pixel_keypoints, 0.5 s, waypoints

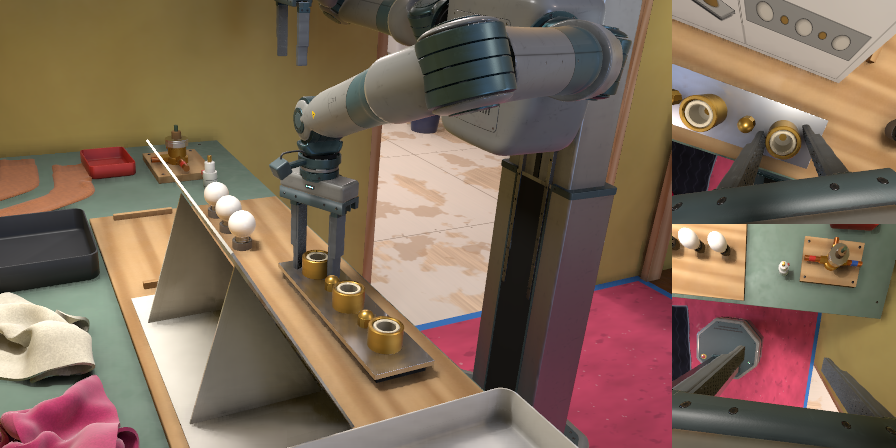R -106 -403 1628, -4 92 39, -39 -37 84, 128. L -34 73 1165, -4 92 39, -81 -26 53, 62. Base. Camera 567, 4 -92 -39

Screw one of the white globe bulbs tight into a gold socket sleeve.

R456170500466256500445241500 L479420489457511489497528491 B500500500
